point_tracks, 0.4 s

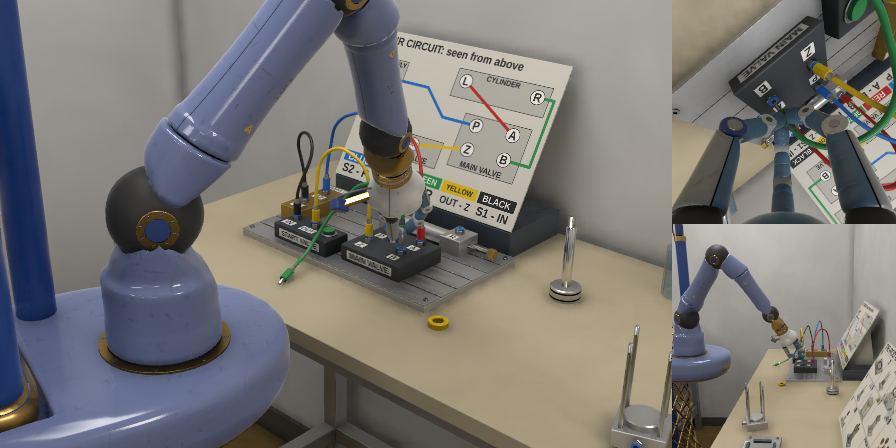R 106 5 1594, 14 53 83, 22 -84 50, 4, tips 0 -7 144, 12 3 145, -11 3 146. Base. Camera 731, 0 -92 -40
0: (393.4, 183.8, 1.494)
1: (399.0, 232.3, 1.588)
2: (401.8, 219.7, 1.600)
3: (0.000, -0.007, 0.144)
4: (0.012, 0.003, 0.145)
5: (-0.011, 0.003, 0.146)
base: (0.000, 0.000, 0.000)

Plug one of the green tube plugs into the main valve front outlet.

0: (393.4, 188.8, 1.497)
1: (399.2, 235.7, 1.592)
2: (401.5, 225.3, 1.602)
3: (0.000, -0.006, 0.143)
4: (-0.006, 0.001, 0.135)
5: (0.007, 0.001, 0.137)
